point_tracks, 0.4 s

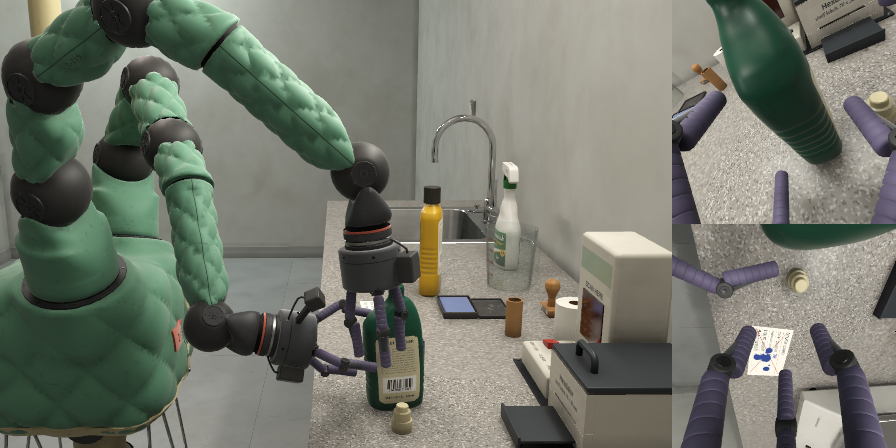R 62 170 933, 12 98 17, 81 -20 55, 54. L 49 195 1057, 96 19 21, 16 23 -96, 102. Camera 507, -1 -98 -22
0: (370.2, 262.8, 0.912)
1: (358.8, 356.9, 0.913)
2: (401.2, 340.5, 0.953)
10: (291.3, 337.9, 1.032)
11: (376.0, 367.6, 0.998)
12: (359.4, 334.8, 1.115)

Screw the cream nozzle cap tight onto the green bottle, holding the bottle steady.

0: (370.0, 262.9, 0.912)
1: (358.6, 356.9, 0.913)
2: (400.9, 340.5, 0.954)
10: (320.5, 342.2, 1.042)
11: (405.3, 372.0, 1.009)
12: (386.0, 338.8, 1.126)
